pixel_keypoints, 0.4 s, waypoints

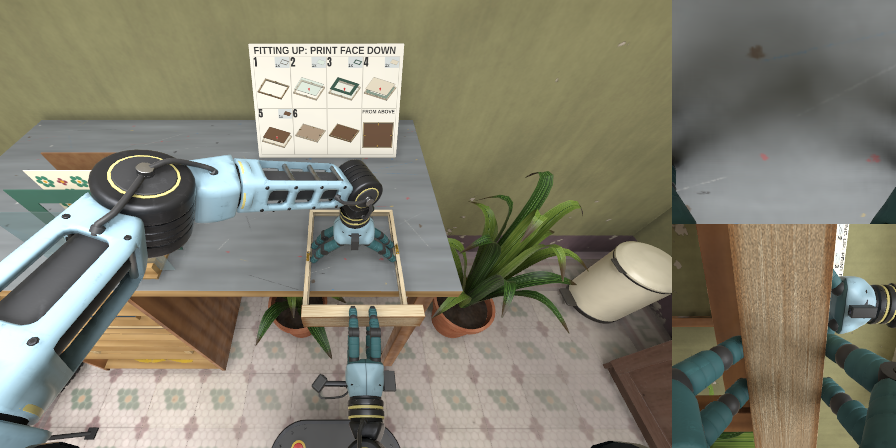R 51 190 570, 1 -79 62, -1 -62 -79, 47, tips 18 -31 131, 19 32 131, -19 32 131, -19 -31 130. L 36 70 669, 0 62 78, 100 0 1, 112, tips 19 91 116, 19 -87 119, -19 -87 119, -19 91 116. Base. Head 0 51. Camera 1431, 0 -62 -78

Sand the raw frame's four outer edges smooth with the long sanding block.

R498740503499645493498630514t501522494i499466488m501466488r499534487 L517500508542548507485548506t500523468i500469453m500469453r500526459 B500500500 E499499
